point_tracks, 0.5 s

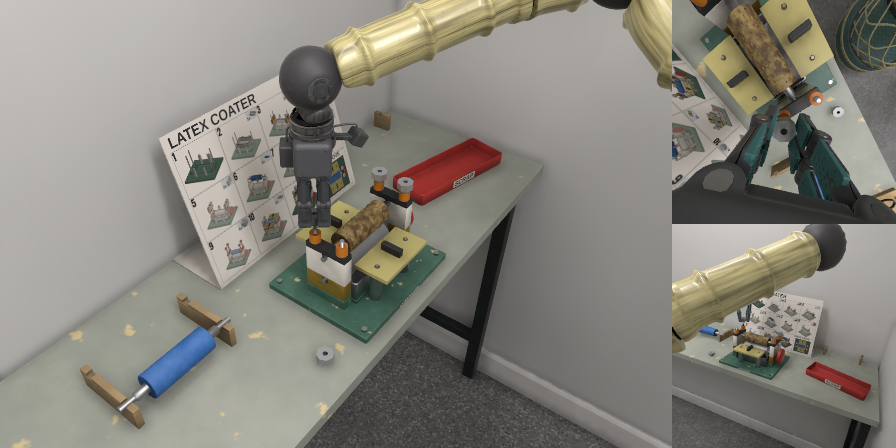R -35 -22 967, 0 77 64, 3 64 -77, 24. Base. Camera 792, 0 -77 -63
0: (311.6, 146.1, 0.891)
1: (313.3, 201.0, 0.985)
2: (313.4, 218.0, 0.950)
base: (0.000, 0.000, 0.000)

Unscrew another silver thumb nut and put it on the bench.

0: (306.6, 134.3, 0.848)
1: (313.8, 198.8, 0.929)
2: (304.0, 204.1, 0.919)
